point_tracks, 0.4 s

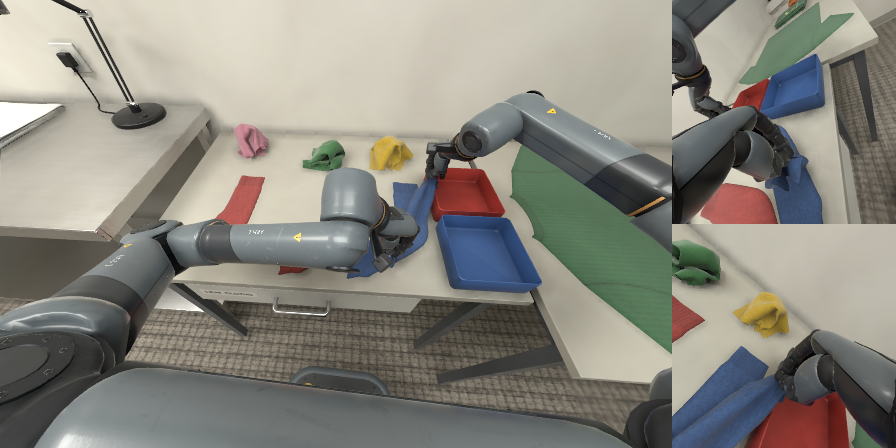R 269 -133 634, 0 62 79, 7 -79 61, 0, tips 16 51 119, 24 55 124, 6 56 123, -13 52 121. L 117 58 484, 0 61 79, -89 36 -28, 0, tips 15 -50 119, 24 -53 123, 6 -58 125, -13 -51 121. Base. Head 6 52. Camera 1314, 0 -62 -79
0: (448.1, 135.8, 0.539)
1: (432.1, 177.7, 0.628)
2: (430.7, 173.0, 0.640)
3: (0.016, 0.051, 0.119)
4: (0.024, 0.055, 0.124)
5: (0.006, 0.056, 0.123)
6: (-0.013, 0.052, 0.121)
10: (403.7, 214.1, 0.389)
11: (386.3, 252.3, 0.481)
12: (394.0, 248.6, 0.487)
13: (0.015, -0.050, 0.119)
14: (0.024, -0.053, 0.123)
15: (0.006, -0.058, 0.125)
16: (-0.013, -0.051, 0.121)
base: (0.000, 0.000, 0.000)
head: (0.104, 0.908)

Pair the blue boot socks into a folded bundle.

0: (434.7, 141.8, 0.566)
1: (421.2, 181.1, 0.654)
2: (420.0, 176.5, 0.666)
3: (0.021, 0.072, 0.106)
4: (0.023, 0.038, 0.116)
5: (0.006, 0.047, 0.119)
10: (388.6, 216.9, 0.415)
11: (374.9, 252.7, 0.507)
12: (382.3, 249.1, 0.513)
13: (0.022, -0.072, 0.106)
14: (0.022, -0.038, 0.115)
15: (0.006, -0.046, 0.119)
head: (0.102, 0.907)
